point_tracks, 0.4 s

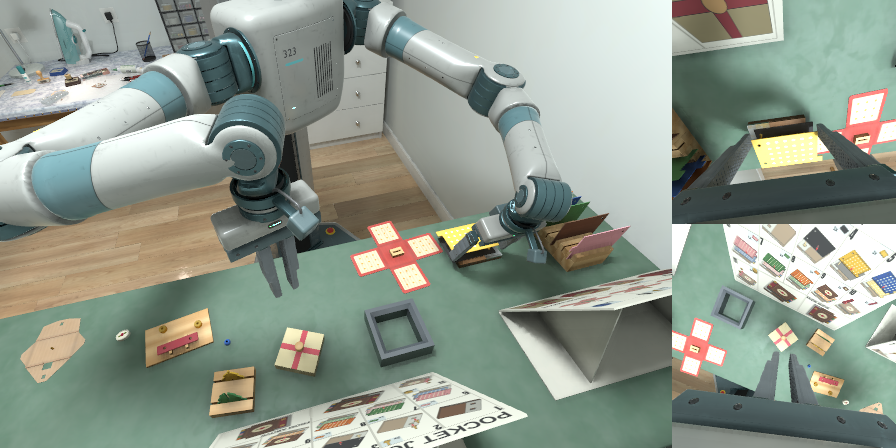R -82 94 538, 3 71 70, -85 39 -36, 18. L 349 62 832, -5 40 91, -97 21 -14, 119. Base. Camera 707, -4 -69 -72
0: (270.2, 229.3, 0.453)
1: (293.6, 276.8, 0.544)
2: (271.8, 287.8, 0.531)
10: (502.1, 229.2, 0.723)
11: (451.7, 254.6, 0.822)
12: (503.4, 242.0, 0.842)
base: (0.000, 0.000, 0.000)

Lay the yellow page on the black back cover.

0: (270.2, 229.4, 0.453)
1: (293.6, 276.9, 0.544)
2: (271.8, 287.9, 0.531)
10: (500.3, 231.7, 0.731)
11: (451.5, 256.9, 0.830)
12: (501.1, 244.7, 0.850)
